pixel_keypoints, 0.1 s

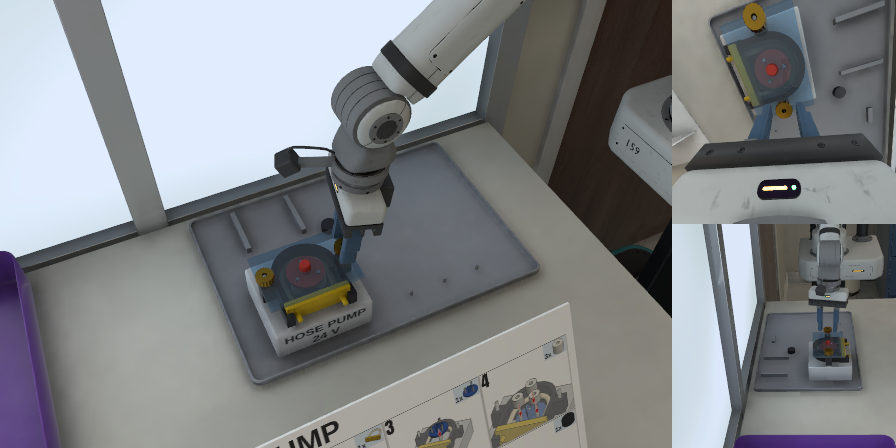R 11 24 887, -12 67 73, -22 -74 64, 34. Camera 794, -1 -66 -75

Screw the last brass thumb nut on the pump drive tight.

R507431499511550501502505501
